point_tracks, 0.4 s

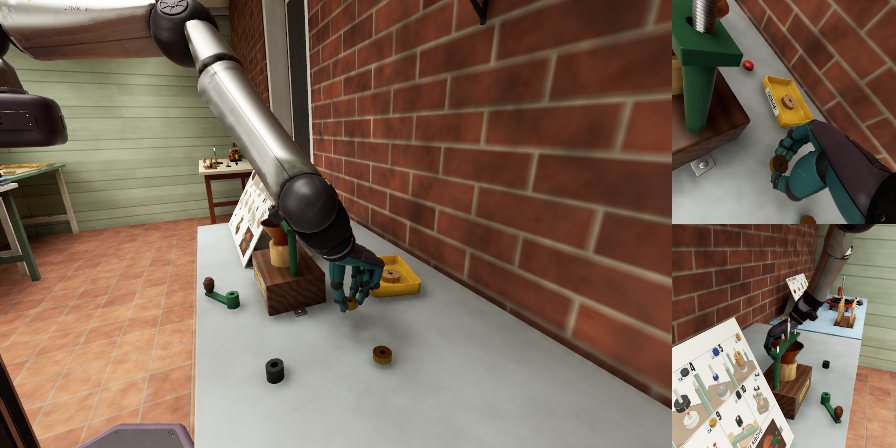R 27 139 553, 1 95 31, 64 -24 73, 22, tips 15 27 124, 25 64 125, 6 63 125, -10 43 56, -22 42 51. Base. Camera 348, -2 -95 -31
0: (350.3, 237.7, 0.516)
1: (342.8, 303.7, 0.538)
2: (356.6, 294.0, 0.568)
3: (0.015, 0.027, 0.124)
4: (0.025, 0.064, 0.125)
5: (0.006, 0.063, 0.125)
6: (-0.010, 0.043, 0.056)
7: (-0.022, 0.042, 0.051)
base: (0.000, 0.000, 0.000)

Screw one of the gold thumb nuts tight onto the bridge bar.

0: (344.7, 214.0, 0.537)
1: (343.8, 277.6, 0.562)
2: (346.1, 271.1, 0.587)
3: (0.017, 0.037, 0.121)
4: (0.023, 0.057, 0.124)
5: (0.006, 0.059, 0.123)
6: (-0.010, 0.044, 0.055)
